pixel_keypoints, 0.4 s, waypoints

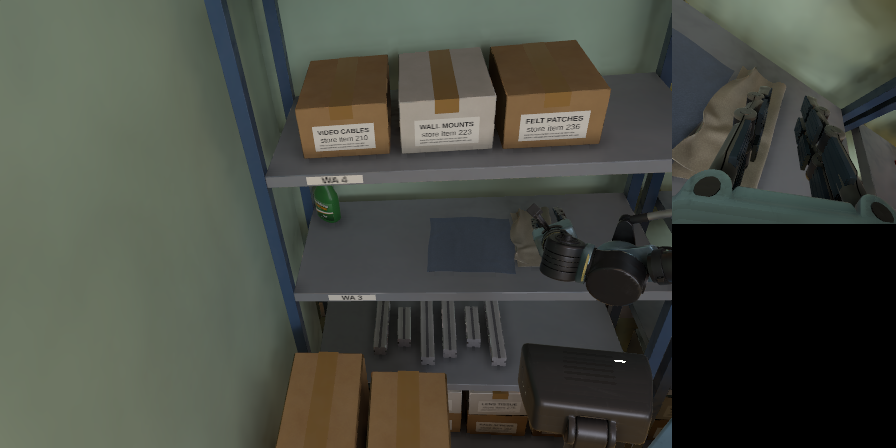R 525 -6 1292, 27 -29 92, 87 -34 -36, 36. Camera 958, -12 -78 -62

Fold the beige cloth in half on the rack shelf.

R689491595671473586696471590
